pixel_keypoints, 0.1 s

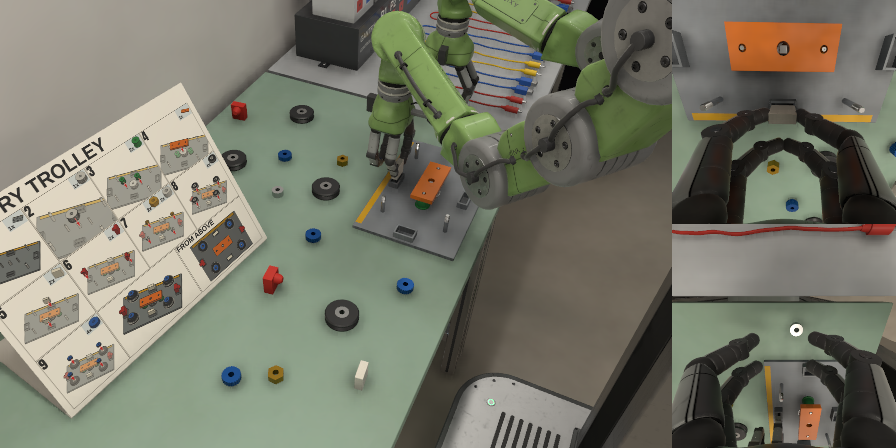R 218 -258 1282, 0 72 70, 91 29 -30, 53, tips 18 -34 146, 18 35 146, -18 34 146, -18 -34 146. L 101 -117 1178, 0 72 69, -44 62 -65, 24, tips 18 18 147, 18 -22 147, -18 -6 142, -18 6 142. Base. Camera 785, 0 -72 -69

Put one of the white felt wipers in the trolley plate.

R612232500586305501622319499t500500500i500501500m500500500r500500500 L556330503548416507554403499t500483493i500525490m500508496r500491496 B500500500
